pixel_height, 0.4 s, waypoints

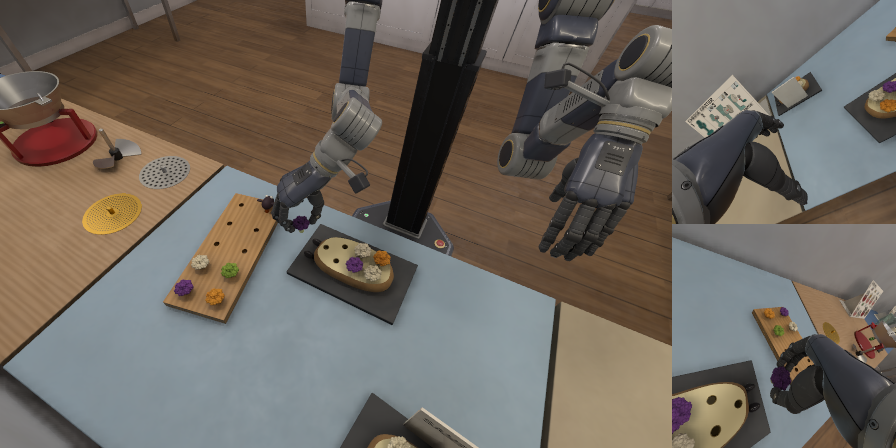R -62 539 439, 0 100 0, -95 0 -30, 31, tips 15 23 124, 24 69 125, 6 70 125, -10 42 56, -22 42 51. L 352 394 333, 0 100 0, 45 0 89, 96, tips 15 12 123, 21 -106 124, 4 -106 125, -13 -107 122, -28 -104 102. Base. Camera 663, 2 78 63, 100 -2 0

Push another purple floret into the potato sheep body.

R340227113500500500485t502514497i499492498m500494498r500500501l501499501 L552219269500500500500 B500500500
